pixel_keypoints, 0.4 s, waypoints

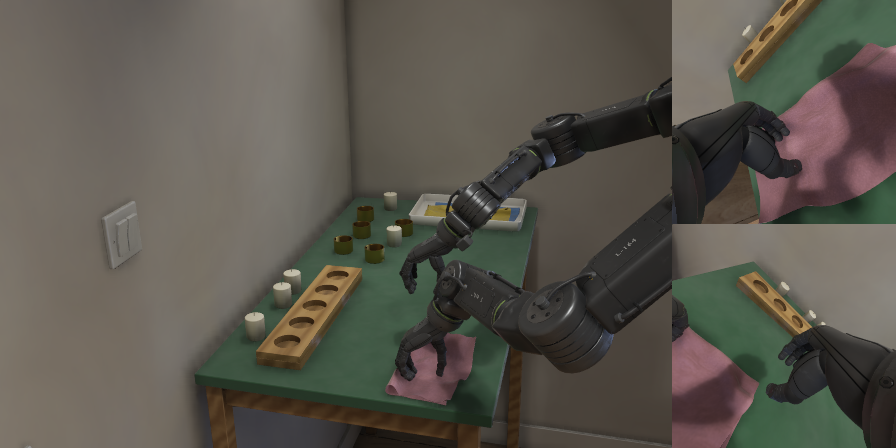R 174 128 1480, 5 94 35, -95 -7 32, 36, tips 13 15 104, 18 64 105, 3 64 105, -10 65 102, -23 66 92. L 164 267 1369, 17 94 30, 93 -6 -36, 36, tips 12 -15 105, 18 -64 105, 3 -64 105, -10 -65 102, -23 -66 92. Base. Camera 749, -5 -94 -35

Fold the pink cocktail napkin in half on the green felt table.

R585510500600597500573593500t500500500i500500500m500500500r500500500l500500500 L578627501604715500571715502t500500500i500496500m500500500r500500500 B500500500
